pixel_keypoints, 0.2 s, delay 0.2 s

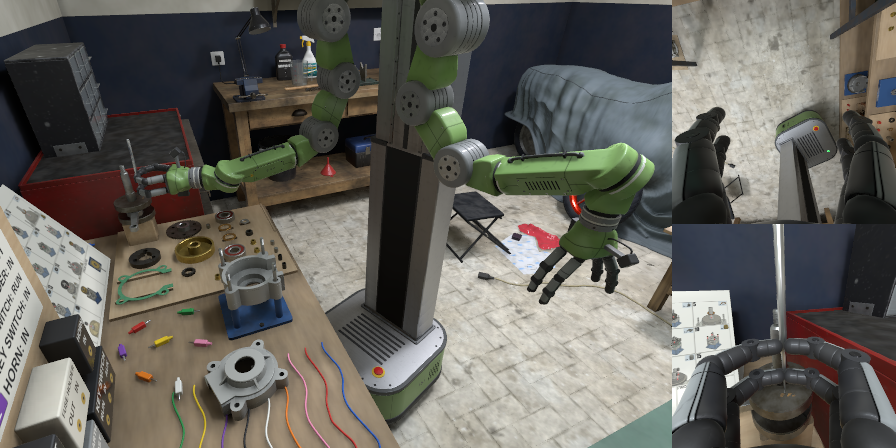R -559 -120 1077, -99 6 -9, -11 -52 85, 0, tips 18 -8 130, 18 8 130, -18 7 130, -18 -7 130. L 475 127 776, 1 85 52, -98 11 -17, 126, tips 18 74 147, 18 -74 147, -18 -74 147, -18 74 147. Base. Camera 645, -1 -85 -52

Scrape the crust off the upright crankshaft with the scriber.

R346429510302434514303431507t500515489i499477482m499477483r499523482 L752519499701601499763586499 B500500500
